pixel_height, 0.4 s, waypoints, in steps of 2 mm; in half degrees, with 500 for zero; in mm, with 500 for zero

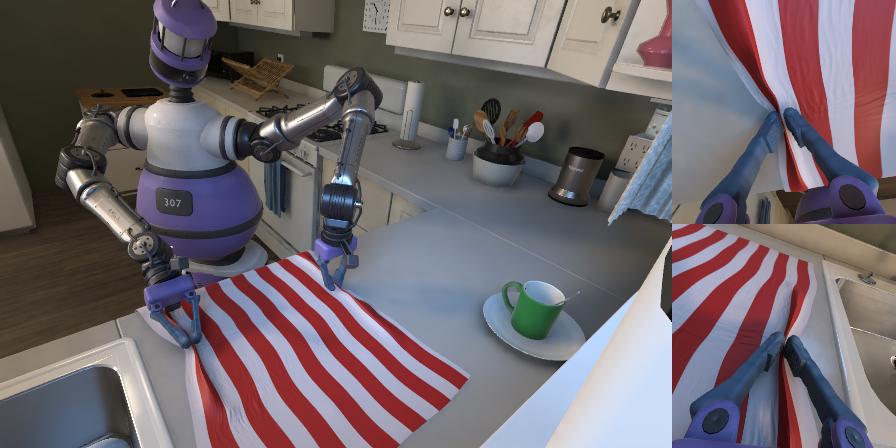R -233 539 498, 57 40 -71, -78 -1 -63, 2. L 31 543 689, 1 100 0, -80 0 -60, 2. Camera 1471, 3 49 87, 100 -7 0

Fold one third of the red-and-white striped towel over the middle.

R185323487489500490502 L339266486487500491502
